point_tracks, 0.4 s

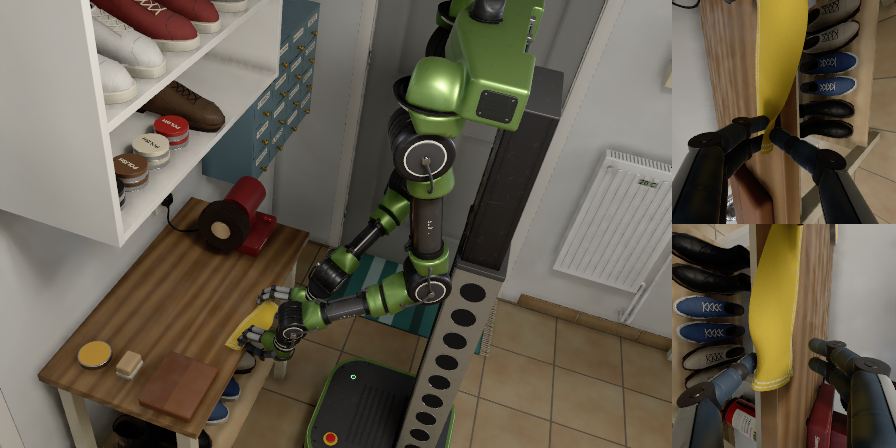R -198 241 1777, -93 22 30, -36 -74 -57, 52, tips 0 -35 146, 12 35 147, -12 34 147. L -236 334 1664, -73 18 66, 46 84 29, 0, tips 0 -7 141, 12 -24 146, -12 -22 146. Camera 1358, 11 -76 -65
0: (304.5, 298.7, 1.741)
1: (271.8, 314.4, 1.798)
2: (261.3, 297.8, 1.757)
3: (0.000, -0.035, 0.146)
4: (0.012, 0.035, 0.147)
5: (-0.012, 0.034, 0.147)
10: (277.6, 344.3, 1.585)
11: (249.9, 349.2, 1.667)
12: (246.2, 343.4, 1.661)
13: (0.000, -0.007, 0.141)
14: (0.012, -0.024, 0.146)
15: (-0.012, -0.022, 0.146)

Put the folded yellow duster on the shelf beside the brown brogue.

0: (305.3, 296.3, 1.735)
1: (271.8, 310.8, 1.788)
2: (263.2, 297.6, 1.756)
3: (0.000, -0.027, 0.146)
4: (0.012, 0.026, 0.147)
5: (-0.012, 0.026, 0.147)
13: (0.000, -0.011, 0.138)
14: (0.012, -0.018, 0.144)
15: (-0.012, -0.016, 0.144)
